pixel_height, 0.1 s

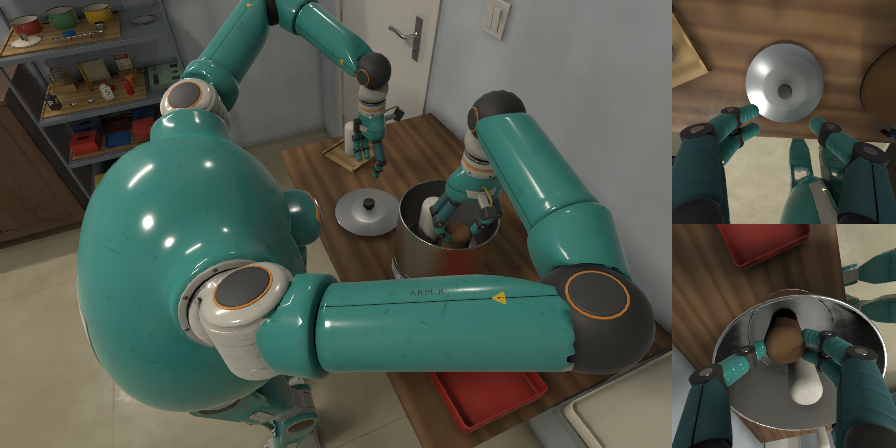R 212 527 463, 0 100 0, -100 0 -7, 36, tips 0 -27 145, 12 26 146, -12 26 146. L 65 594 748, 0 100 0, 38 0 -93, 55, tips 0 37 145, 12 -35 146, -12 -35 146. Base. Camera 770, -2 74 68, 100 3 0

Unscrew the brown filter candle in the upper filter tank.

R459228245500493500485t500533485i500474490m500474490 L368162176500500500501t500500500i500500500m500500500 B500500500
